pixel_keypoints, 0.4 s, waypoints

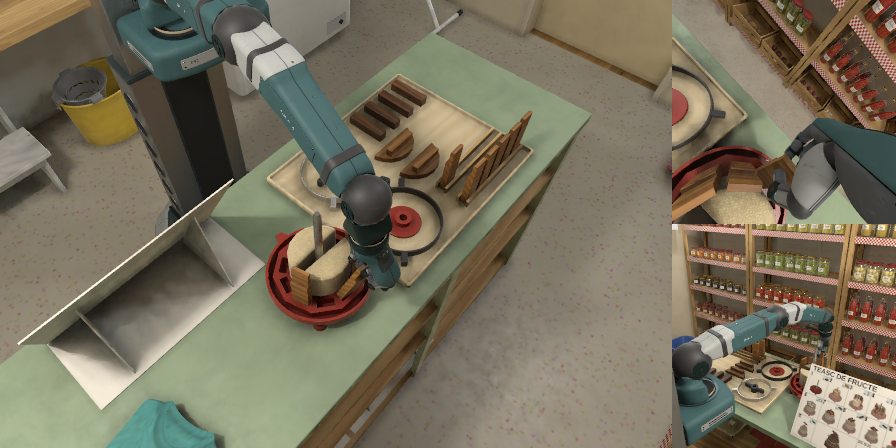R 48 92 966, -40 26 88, 67 74 8, 3, tips 18 33 108, 19 56 107, 6 45 62. Base. Camera 992, 0 -56 -83

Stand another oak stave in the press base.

R551546507519563507525573506t500508496i501496498m500499501 B500500500
